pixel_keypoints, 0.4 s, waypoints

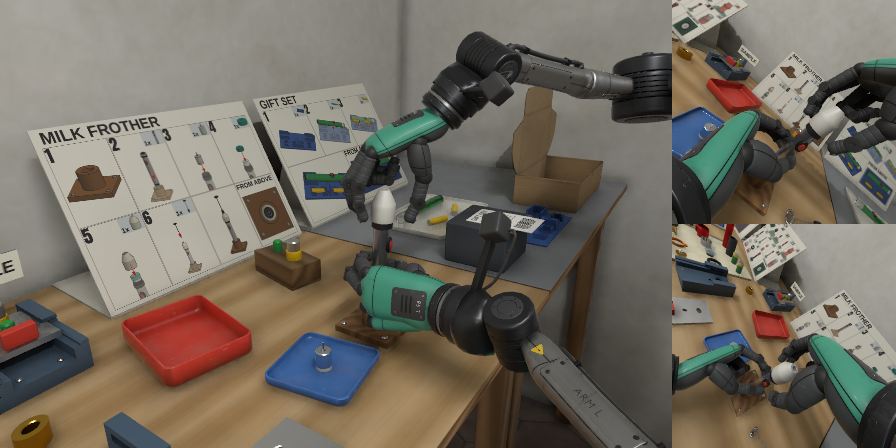R 66 -16 669, -8 94 33, -100 -6 -7, 47, tips 15 16 124, 24 78 126, 7 78 125, -10 40 66, -21 39 60. L 60 56 690, -7 -17 98, 100 3 7, 15, tips 17 -32 124, 26 -63 126, 9 -63 125, -10 -43 55, -22 -42 51. Base. Camera 383, -2 -94 -34

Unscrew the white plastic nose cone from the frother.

R558335498573477492525470509t500500500i500499500m500500499r500500500l500500500 L562607504553566503537566505t499461479i493526488m496519491r500500500l500500500 B500500500
